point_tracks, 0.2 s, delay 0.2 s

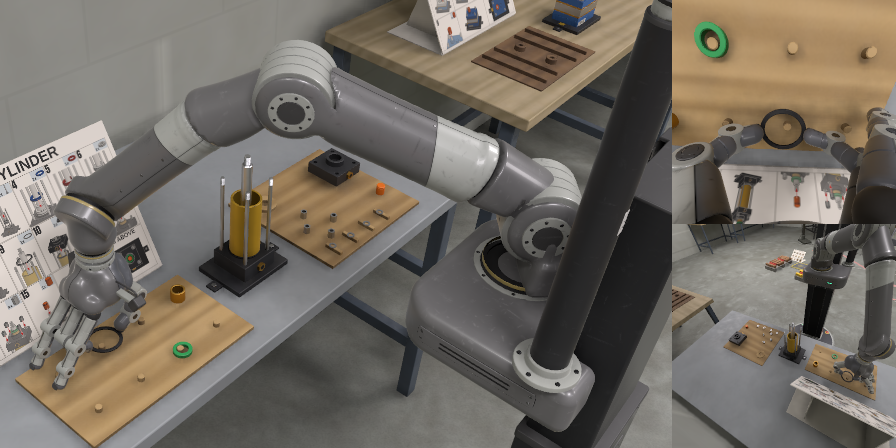R -397 193 1439, -10 78 62, -62 44 -65, 50, tips 0 -38 162, 30 112 167, 0 35 162, -30 111 167. Base. Camera 1101, 10 -78 -62
0: (97.1, 284.3, 1.365)
1: (118.7, 325.5, 1.462)
2: (85.9, 347.0, 1.417)
3: (0.000, -0.038, 0.162)
4: (0.030, 0.112, 0.167)
5: (0.000, 0.035, 0.162)
6: (-0.030, 0.111, 0.167)
base: (0.000, 0.000, 0.000)

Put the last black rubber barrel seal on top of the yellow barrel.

0: (126.8, 237.3, 1.365)
1: (143.2, 283.8, 1.457)
2: (118.0, 299.5, 1.421)
3: (0.000, -0.034, 0.160)
4: (0.030, 0.103, 0.172)
5: (0.000, 0.030, 0.160)
6: (-0.030, 0.100, 0.173)
